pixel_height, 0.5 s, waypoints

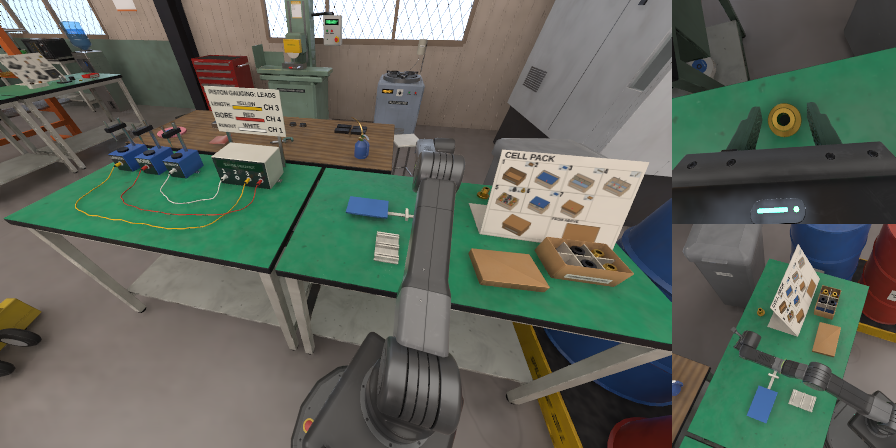R 442 552 913, 19 84 51, 94 0 -35, 53. Base. Camera 602, 0 68 73, 100 0 0

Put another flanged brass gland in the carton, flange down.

R430176050500500500454 B500500500
